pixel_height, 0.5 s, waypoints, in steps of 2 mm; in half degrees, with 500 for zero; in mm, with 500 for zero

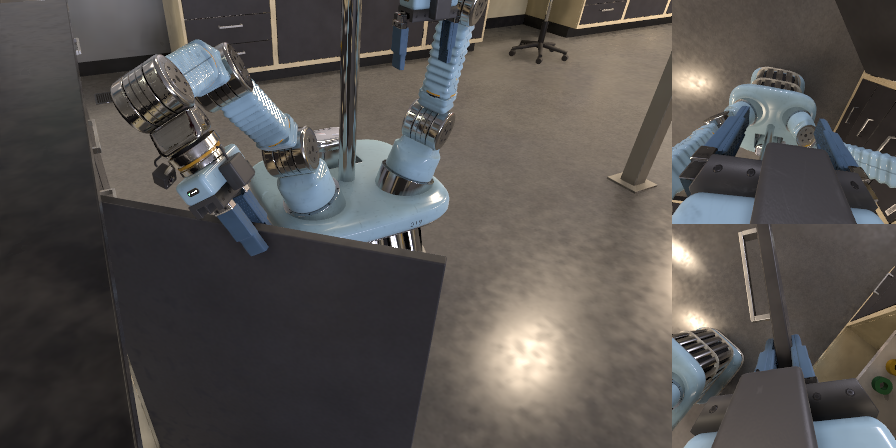R -98 400 530, 52 84 -15, -27 0 -96, 23. L 167 274 932, 0 100 0, -90 0 -44, 94. Camera 1203, 1 58 82, 100 -1 0

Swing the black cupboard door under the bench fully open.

R272218401500481500494 L421057464500500500500
